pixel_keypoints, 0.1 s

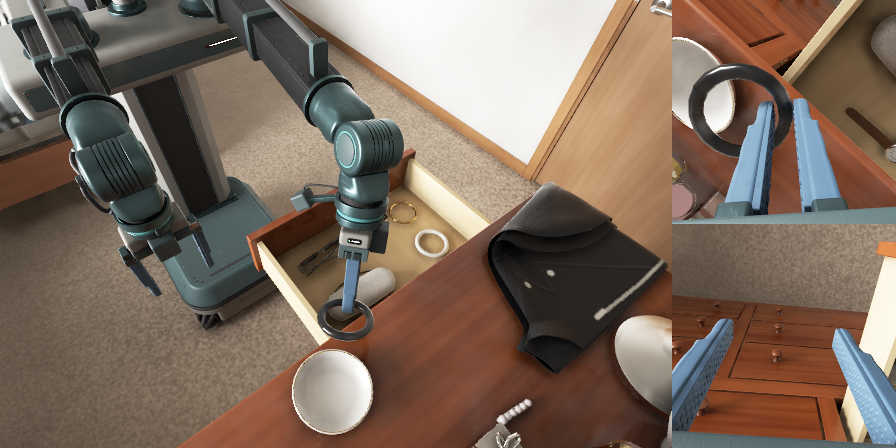R -251 81 631, -1 61 79, 80 -47 37, 80. L 21 113 584, -8 87 49, 17 -47 86, 14. Camera 744, 1 -61 -79

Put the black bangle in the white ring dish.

R320507500317597500374550500 L520514491513610481511624501
